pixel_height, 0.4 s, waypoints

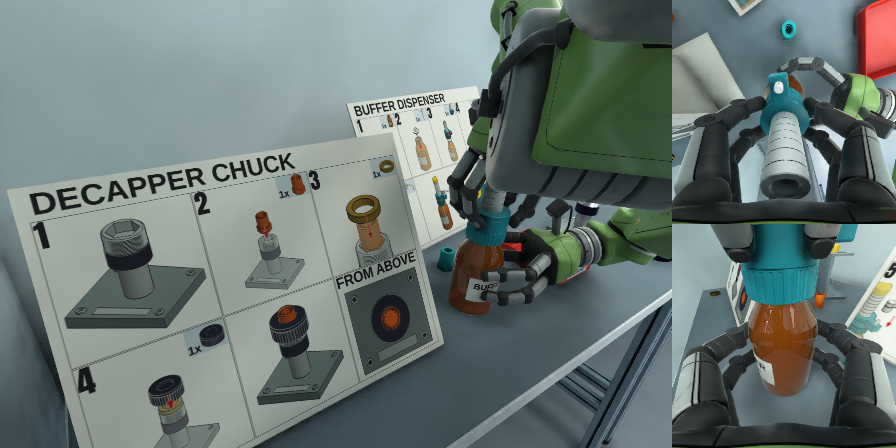R 229 338 505, -97 20 -13, -13 1 99, 61, tips 18 -39 147, 18 38 146, -18 38 146, -18 -39 146. L 226 241 503, 1 100 -1, 98 0 20, 40, tips 19 28 146, 18 -28 146, -18 -25 146, -18 27 146. Base. Camera 402, 1 46 89, 100 -3 0

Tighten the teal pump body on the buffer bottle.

R477269064500499500486t500525494i501462488m501462489r501538488 L489213161500501500525t499514500i500489500m500484500r500514500 B500500500
